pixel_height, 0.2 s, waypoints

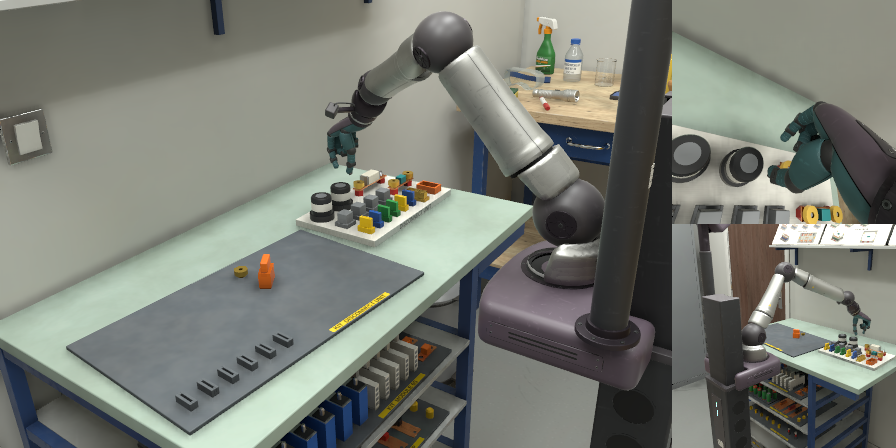R -7 544 1526, -1 100 0, -59 0 81, 23, tips 15 20 124, 15 73 125, 7 43 74, -10 40 66, -21 39 60. Base. Camera 654, -2 41 91, 100 4 0

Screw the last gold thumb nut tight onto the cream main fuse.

R327172113500495500500t500500500i500500500m500500500r500500501l500500500 B500500500
